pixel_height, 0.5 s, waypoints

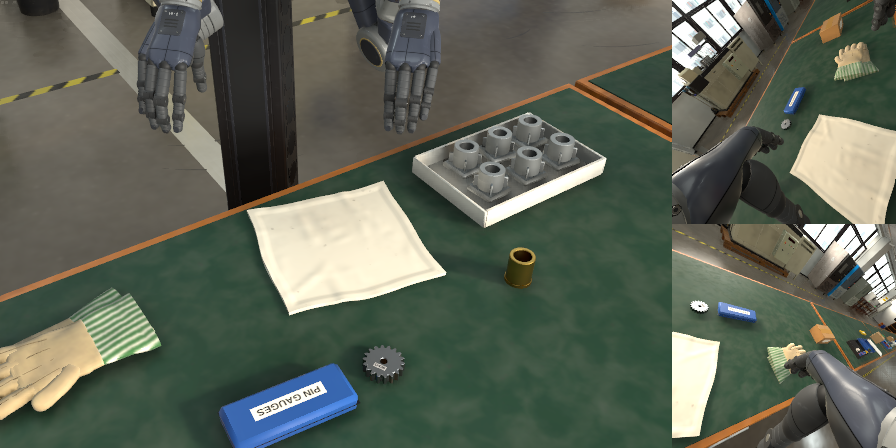R -219 548 961, 0 100 0, -21 0 -98, 96, tips 15 -12 123, 21 106 124, 4 106 125, -13 107 122, -28 104 102. L 95 559 980, 0 100 0, 21 0 98, 96, tips 15 12 123, 21 -106 124, 4 -106 125, -13 -107 122, -28 -104 102. Camera 797, 0 63 78, 100 0 0

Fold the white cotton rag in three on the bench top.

R189114231 L397114219
